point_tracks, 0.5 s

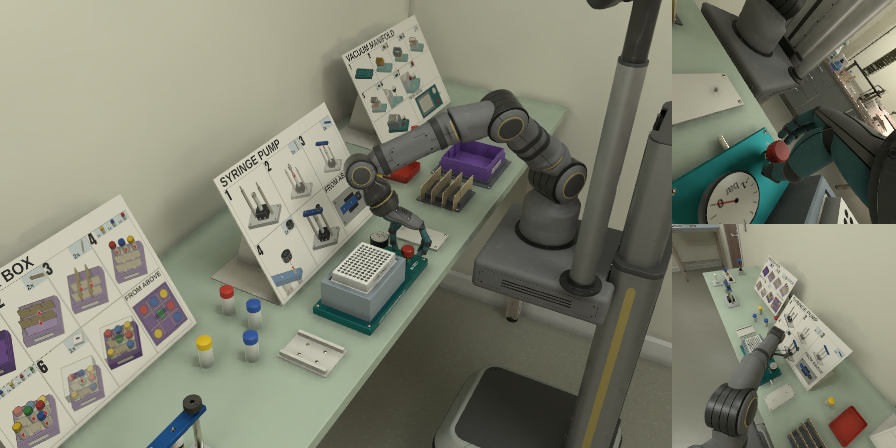R 157 53 1551, 1 83 56, 97 12 -20, 41, tips 13 13 104, 18 66 106, 4 66 106. Base. Camera 974, -1 -83 -56
0: (409.4, 200.9, 1.483)
1: (393.1, 245.4, 1.557)
2: (420.7, 249.1, 1.544)
3: (0.013, 0.013, 0.104)
4: (0.018, 0.066, 0.106)
5: (0.004, 0.066, 0.106)
base: (0.000, 0.000, 0.000)

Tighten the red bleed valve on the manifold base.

0: (409.3, 201.2, 1.483)
1: (395.7, 246.0, 1.556)
2: (418.0, 248.8, 1.546)
3: (0.013, 0.019, 0.104)
4: (0.018, 0.060, 0.106)
5: (0.004, 0.060, 0.106)
